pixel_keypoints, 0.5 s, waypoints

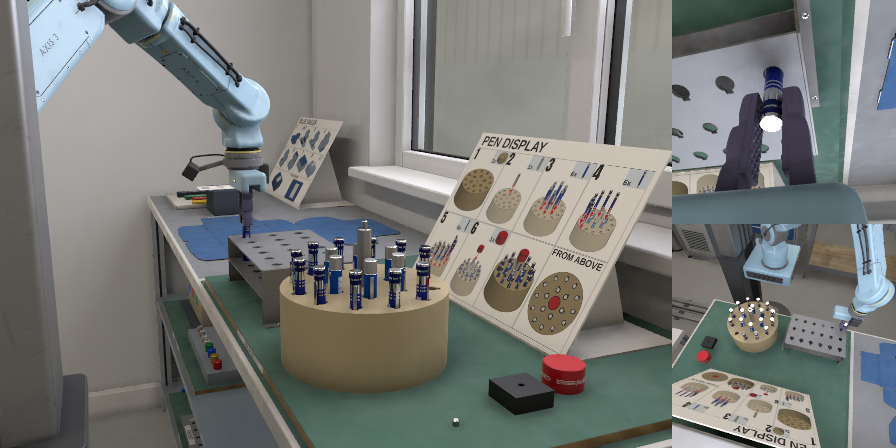R -163 -13 1147, 1 98 20, -36 -18 91, 14. Camera 350, 0 -98 -20

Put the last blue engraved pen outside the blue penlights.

R406374497410476499407472495
